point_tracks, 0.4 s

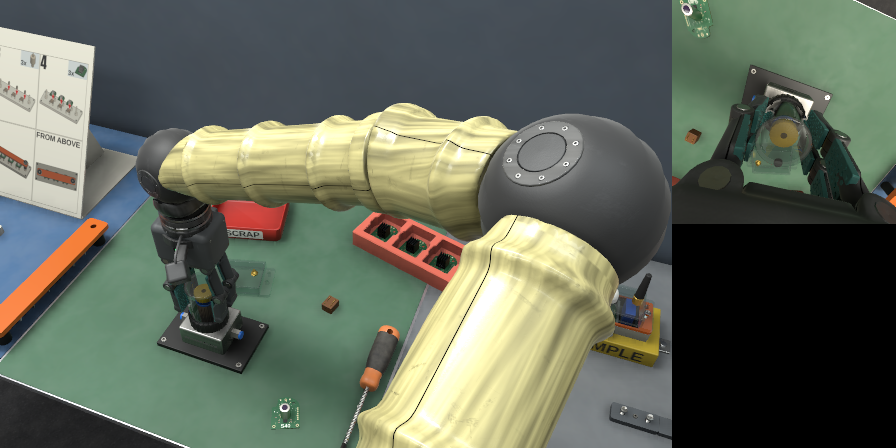R -184 101 921, 1 73 68, -95 -21 25, 48. Camera 1613, -1 -73 -68
0: (189.7, 233.5, 0.839)
1: (225.8, 301.1, 0.913)
2: (182.2, 289.4, 0.930)

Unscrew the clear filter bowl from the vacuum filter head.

0: (189.9, 233.8, 0.840)
1: (223.2, 287.9, 0.931)
2: (184.0, 303.9, 0.911)
